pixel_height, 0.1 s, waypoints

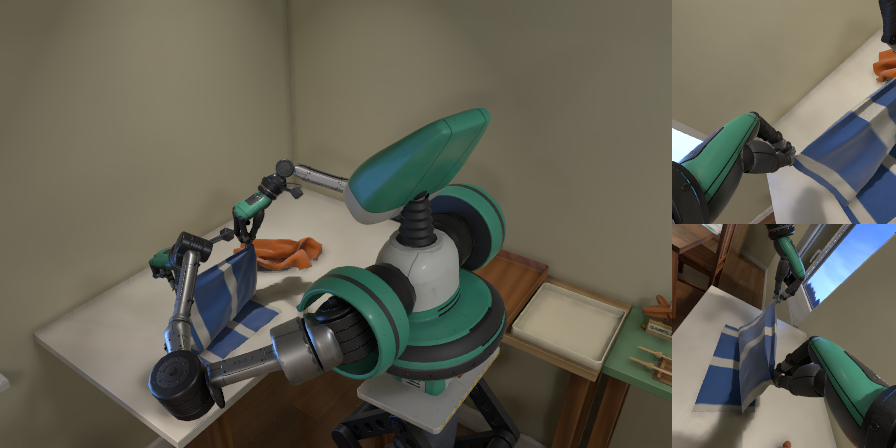R -241 864 1350, -12 99 -9, -83 -15 -54, 0, tips 14 42 125, 25 52 126, 5 47 126, -10 43 56, -22 42 51. L -389 857 1156, -13 98 12, 69 18 -70, 0, tips 15 -39 126, 24 -50 125, 8 -49 127, -10 -43 56, -22 -42 51. Base. Camera 1072, 0 51 86, 100 0 0

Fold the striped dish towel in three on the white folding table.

R242234223500501501500t502522492i496486494m500491495r500500500l500500500 L170275228500499499500t503475491i497509496m497510494r500500500l501501501 B500500500
